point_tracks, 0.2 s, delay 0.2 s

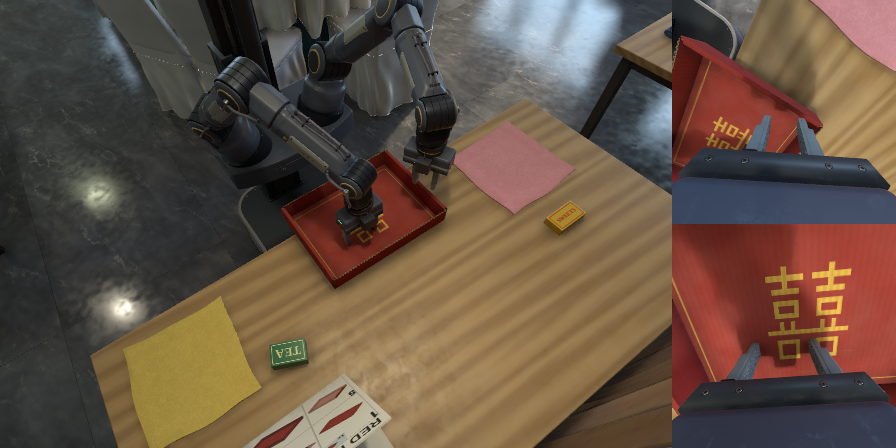R 65 25 1072, 8 55 83, 83 -49 24, 70. L 225 -108 1036, 8 54 84, 87 37 -32, 37. Base. Camera 1706, -8 -55 -83
0: (358.0, 205.7, 0.972)
1: (345.6, 241.2, 1.061)
2: (373.7, 224.1, 1.083)
10: (429.2, 147.2, 0.936)
11: (434.4, 184.1, 1.027)
12: (413.2, 176.6, 1.045)
base: (0.000, 0.000, 0.000)

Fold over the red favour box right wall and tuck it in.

0: (357.7, 208.2, 0.980)
1: (345.1, 243.2, 1.069)
2: (373.0, 226.3, 1.091)
10: (431.6, 151.0, 0.927)
11: (435.4, 190.4, 1.014)
12: (416.4, 177.8, 1.040)
